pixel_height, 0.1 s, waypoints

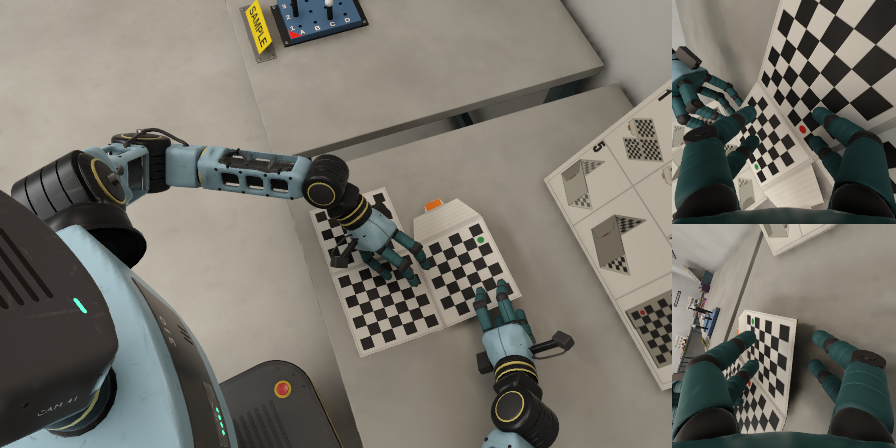R 240 886 256, 9 50 86, 52 72 -47, 58, tips 19 -37 131, 19 37 131, -19 36 131, -19 -37 131. L 82 896 327, 59 68 -43, -54 73 41, 58, tips 19 37 131, 19 -37 131, -19 -37 131, -19 38 131. Base. Camera 938, -4 91 42, 100 4 0

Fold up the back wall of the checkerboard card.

R490283054500500500499t500500500i500500500m500501500r500501500 L401271025499501501530t500531496i500499499m500499499r500527497 B501500500
